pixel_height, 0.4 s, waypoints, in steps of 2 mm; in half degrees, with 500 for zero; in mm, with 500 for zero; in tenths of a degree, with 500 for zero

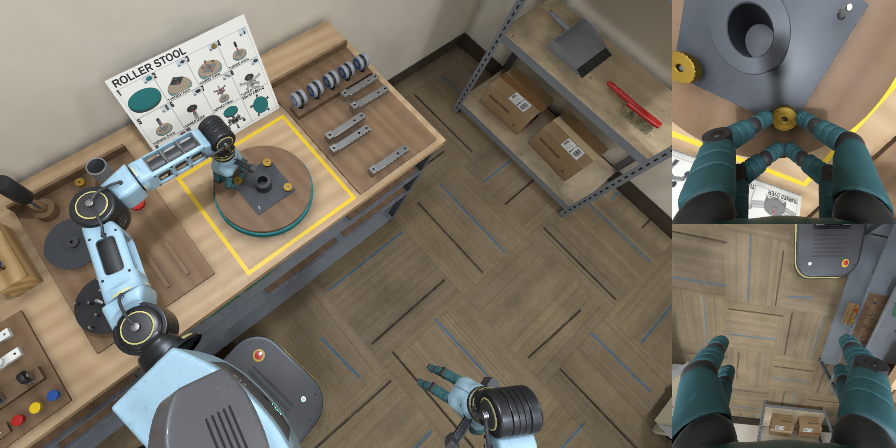R 309 813 -63, 0 100 0, -75 0 66, 112, tips 19 -66 131, 19 66 131, -19 66 131, -19 -66 131. L -217 1012 518, 0 100 0, -39 0 -92, 21, tips 19 19 131, 19 -18 131, -19 -6 128, -19 6 128. Base. Camera 1861, 8 93 35, 100 -9 0

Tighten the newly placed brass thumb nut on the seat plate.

R452398524500500500500 L231181425500409500510t500505500i500494500m500495500r500505500 B500500499
